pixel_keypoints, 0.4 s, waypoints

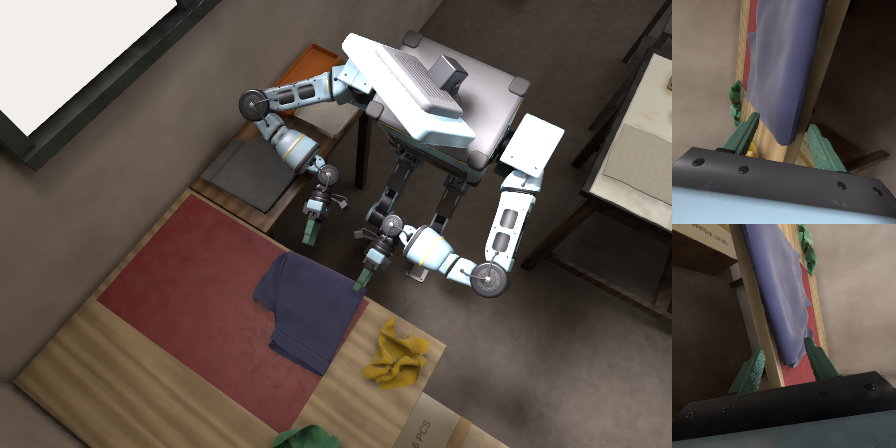R -83 52 1441, -28 96 -5, -20 -11 -97, 55. L 72 188 1402, -51 86 9, 25 5 97, 66. Base. Camera 1364, 0 -44 -90

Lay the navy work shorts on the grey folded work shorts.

R483468499476525500469522500 L542545496523593494519597500 B501500500
